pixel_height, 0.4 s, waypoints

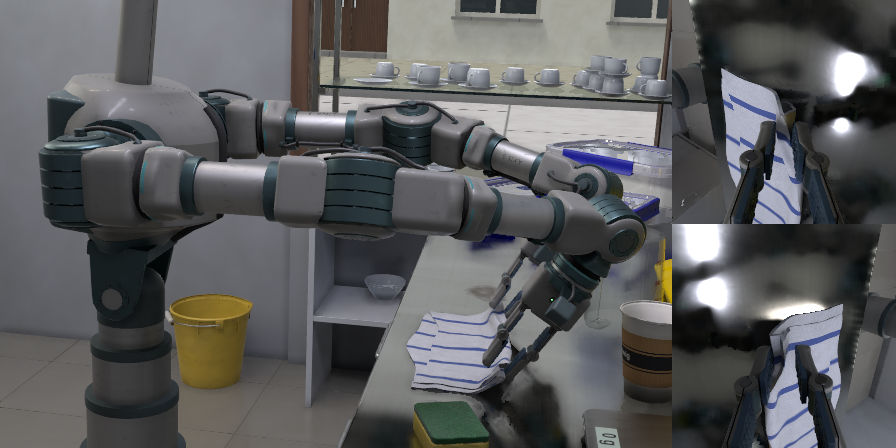R 227 462 1186, -53 84 10, -83 -54 15, 20. L 270 462 1430, -53 84 9, 83 54 -15, 15. Base. Camera 501, 1 24 97, 100 -3 0

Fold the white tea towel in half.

R507355047498500493510 L508297047499500492514 B500500500
